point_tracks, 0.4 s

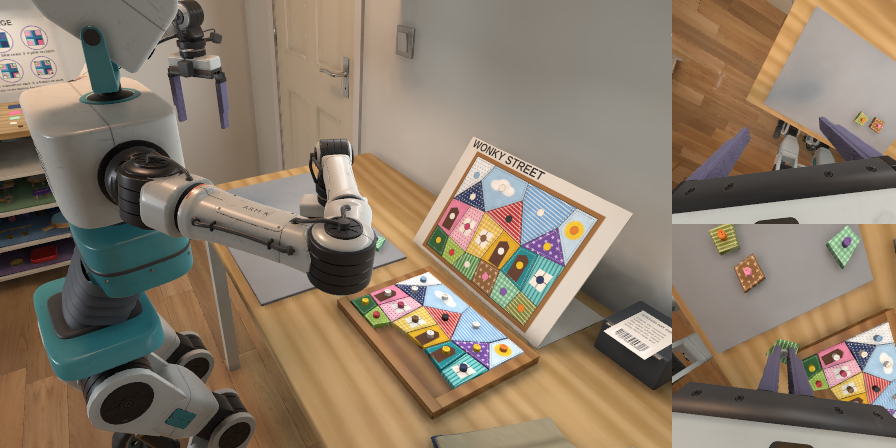R -4 95 991, 0 85 52, 99 5 -9, 12. L -355 -279 1246, 0 85 52, 92 21 -35, 128. Base. Camera 1451, 0 -86 -52
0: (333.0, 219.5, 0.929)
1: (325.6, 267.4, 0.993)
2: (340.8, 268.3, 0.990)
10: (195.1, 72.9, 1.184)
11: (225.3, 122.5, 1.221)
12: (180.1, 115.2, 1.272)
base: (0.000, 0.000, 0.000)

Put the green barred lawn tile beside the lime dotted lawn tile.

0: (366.2, 238.1, 0.867)
1: (359.0, 287.4, 0.932)
2: (368.7, 289.9, 0.926)
10: (195.2, 72.9, 1.184)
11: (225.3, 122.5, 1.221)
12: (180.1, 115.1, 1.272)
